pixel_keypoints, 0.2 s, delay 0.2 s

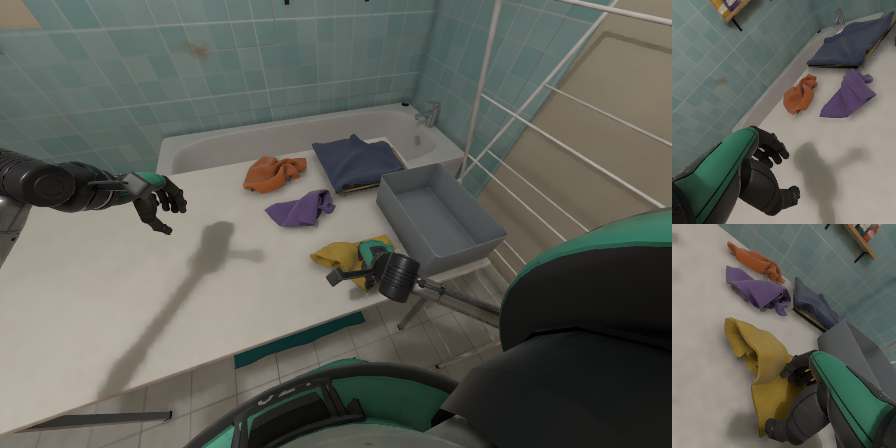R 75 118 593, -2 59 81, -8 -80 59, 60, tips 15 9 124, 21 84 126, 4 84 125, -13 85 122, -27 87 109. L -334 -12 475, -2 62 78, -1 78 -62, 40, tips 15 -19 124, 21 -74 125, 4 -74 125, -13 -75 121, -28 -77 109. Base. Head -20 49. Camera 563, 2 -62 -79

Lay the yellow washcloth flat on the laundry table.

R535532508531593502526545510t500500500i500502500m499500500r500500499l499500500 L298420501331505505342475497t500499500i500500500m500500500r500500500l500500500 B500500500
